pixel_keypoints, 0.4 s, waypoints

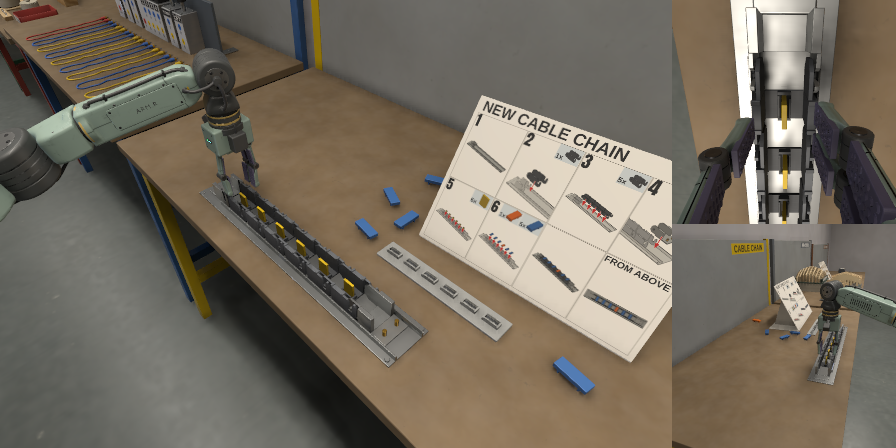R -212 -93 948, 4 74 67, 75 -47 47, 46. Base. Camera 643, -4 -74 -67

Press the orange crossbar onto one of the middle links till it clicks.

R392364500390445500416426500 B503500500
